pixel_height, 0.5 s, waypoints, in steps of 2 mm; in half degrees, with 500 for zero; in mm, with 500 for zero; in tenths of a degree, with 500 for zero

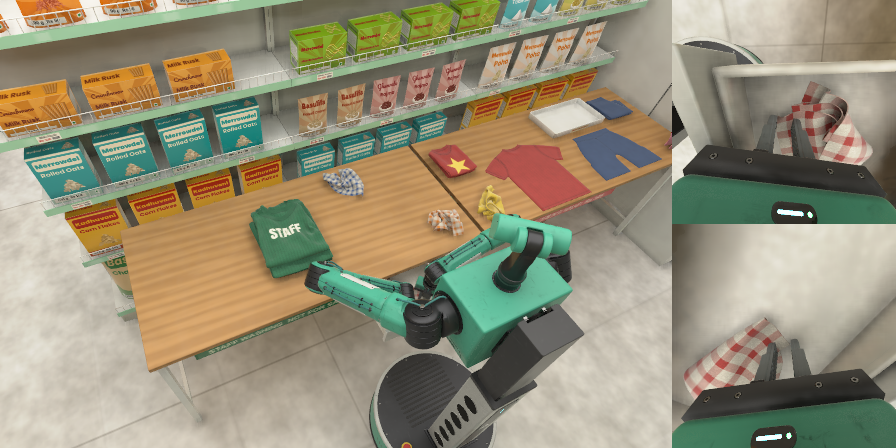R 454 1652 940, -4 100 2, 92 4 -39, 21. L 323 1650 848, -1 100 6, -23 -6 97, 22. Base. Camera 2359, 3 77 63, 100 -4 0

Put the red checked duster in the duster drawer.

R421297353500500500485 L394314354500500500485 B500500500
